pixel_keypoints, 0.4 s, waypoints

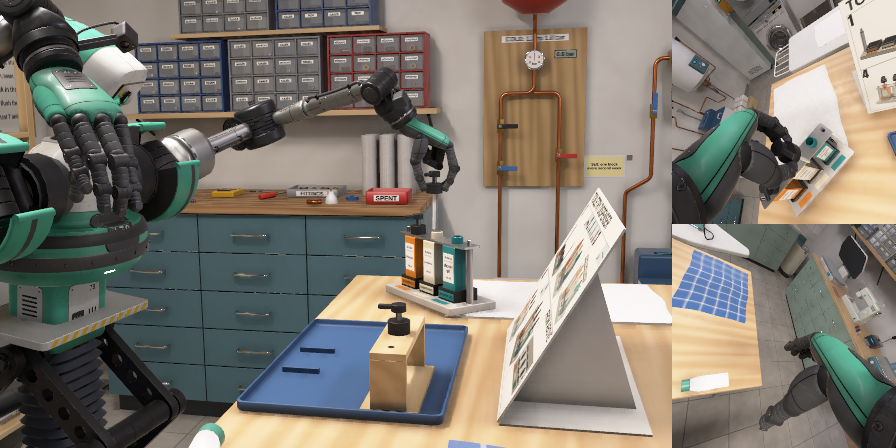R -243 -29 829, 3 99 16, 68 10 -73, 96, tips 15 -12 123, 21 106 124, 4 106 125, -13 107 122, -28 104 102. L 194 -78 1581, 2 99 16, -99 4 -14, 25, tips 16 -27 124, 24 -68 125, 7 -66 124, -10 -43 56, -22 -42 51. Camera 435, -2 -99 -16

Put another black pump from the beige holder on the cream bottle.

R258283500 L599352535592440535606439536t501486496i499508498m500506498r500500500l500500501
